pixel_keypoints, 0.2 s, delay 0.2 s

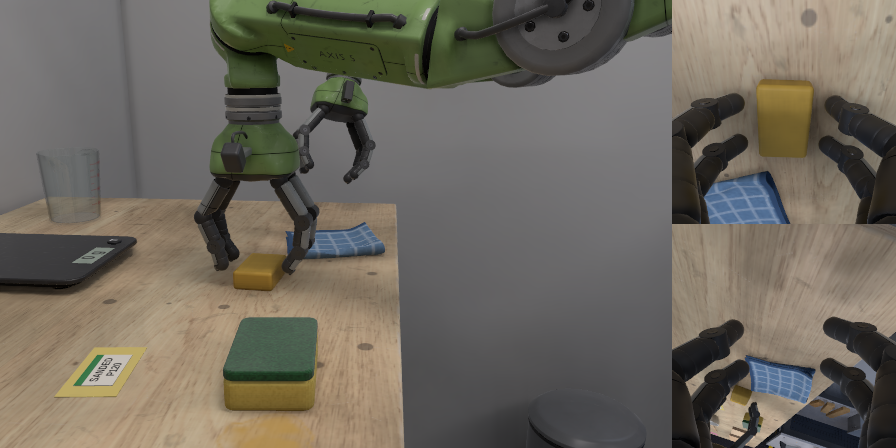R -10 -91 981, -15 98 -16, 95 19 24, 59, tips 18 -38 146, 18 38 146, -18 38 146, -18 -38 147. L -86 35 674, 1 97 26, -99 -3 16, 60, tips 18 38 147, 18 -38 146, -18 -38 146, -18 38 147. Camera 240, 0 -97 -26

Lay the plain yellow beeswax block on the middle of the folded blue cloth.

R504313499468407499516423500t500500500i500501500m500500500r500500500 L419401503386554504461560503t500504500i500496500m500496500r500505500
